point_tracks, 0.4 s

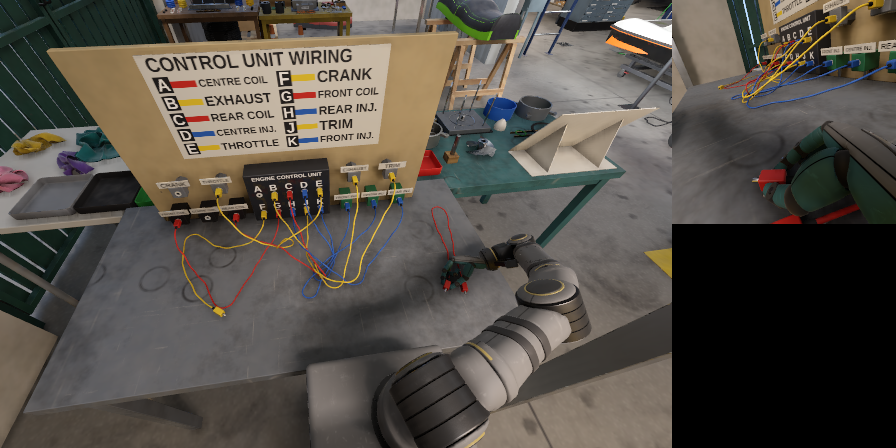R 317 169 774, -53 85 3, -76 -49 43, 4, tips 13 29 104, 14 51 105, 6 38 53. Base. Head -8 49. Camera 706, 0 -66 -75
0: (470.3, 247.0, 0.771)
1: (451.0, 285.1, 0.769)
2: (443.2, 280.2, 0.779)
3: (0.013, 0.029, 0.104)
4: (0.014, 0.051, 0.105)
5: (0.006, 0.038, 0.053)
base: (0.000, 0.000, 0.000)
head: (-0.141, 0.855)

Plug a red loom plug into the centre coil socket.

0: (474.7, 240.0, 0.710)
1: (451.7, 280.3, 0.710)
2: (444.7, 275.6, 0.719)
3: (0.014, 0.043, 0.099)
4: (0.015, 0.038, 0.100)
